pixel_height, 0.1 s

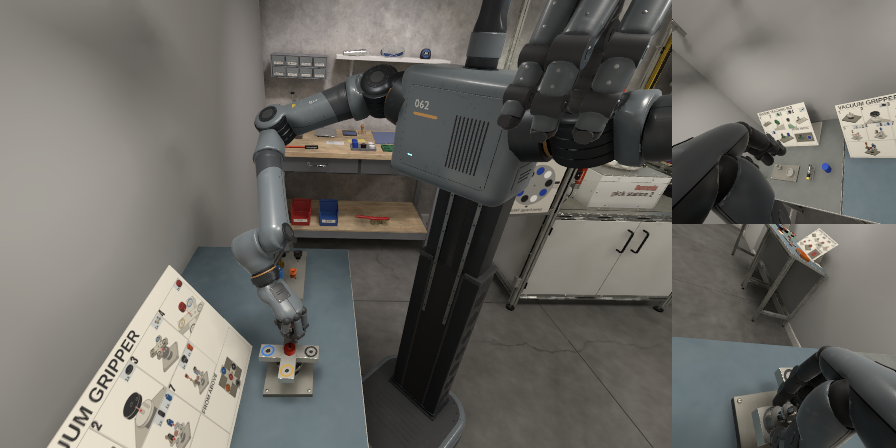R -80 611 527, 0 100 1, 73 1 -68, 15, tips 13 30 123, 25 63 125, 6 61 123, -13 41 57. L 177 41 264, 0 100 0, 74 0 67, 96, tips 17 13 122, 29 -106 123, 6 -107 125, -18 -107 121. Base. Camera 700, 2 51 86, 100 -4 0

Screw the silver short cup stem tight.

R291328089500484500485t507516495i499493498m500495498r500500499 L560105659 B500500501
